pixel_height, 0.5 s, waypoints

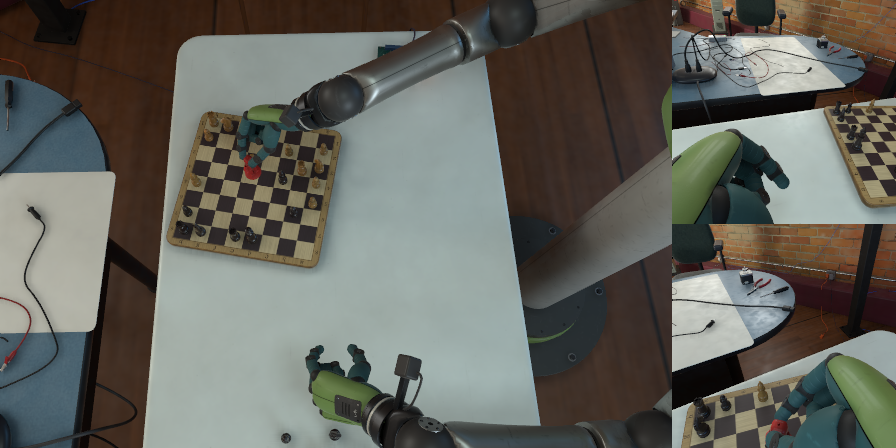R -155 873 447, -41 78 -48, -76 1 65, 1, tips 15 37 124, 16 61 125, 7 45 62, -10 42 56, -22 42 51. L 4 839 94, -1 77 64, 100 0 3, 21, tips 15 -22 124, 15 -73 126, 7 -43 74, -10 -40 66, -22 -39 59. Camera 1021, 0 94 34, 100 -1 0

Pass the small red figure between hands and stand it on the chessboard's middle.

R252167090501502500499t502514495i502486495m500500500r500500500l500500500 L335350182500500500501t500501501i500500500m500500500r500500499l500500499
